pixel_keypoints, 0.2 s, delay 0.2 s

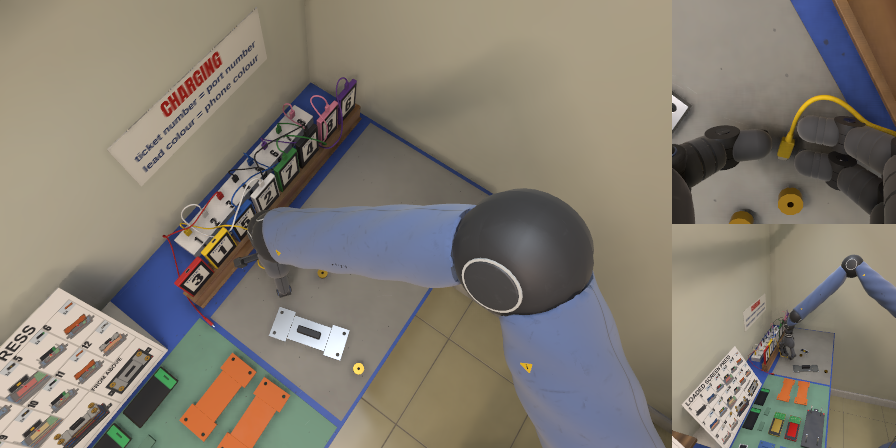R -141 113 1070, -5 39 92, -31 -88 35, 18, tips 0 -21 159, 15 20 160, -15 20 160. Base. Camera 1880, 1 -35 -94

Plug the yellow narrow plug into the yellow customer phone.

R439544510444579508440558509t500500500i500500500m500500500 B500500500
